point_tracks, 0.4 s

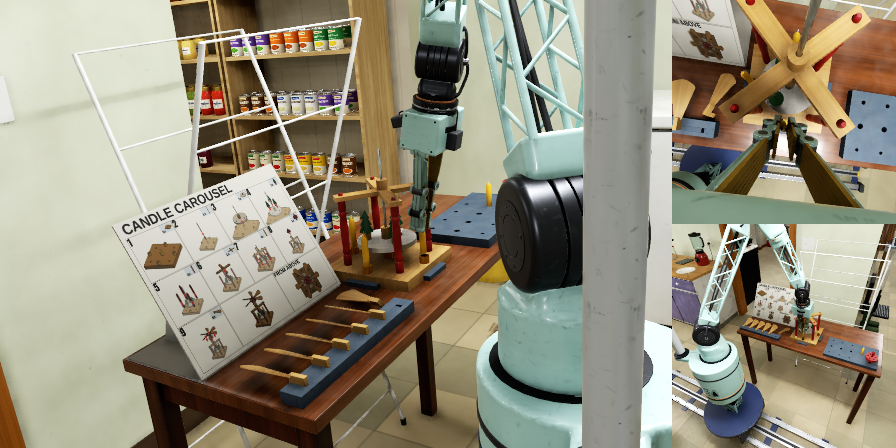R 180 -10 1431, -6 91 42, 55 -32 77, 12. Base. Camera 579, -11 -94 -31
0: (426.4, 164.9, 1.380)
1: (416.3, 220.6, 1.418)
2: (423.3, 215.8, 1.443)
base: (0.000, 0.000, 0.000)

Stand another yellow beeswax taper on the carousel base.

0: (426.9, 170.0, 1.384)
1: (418.1, 224.4, 1.426)
2: (422.4, 221.4, 1.442)
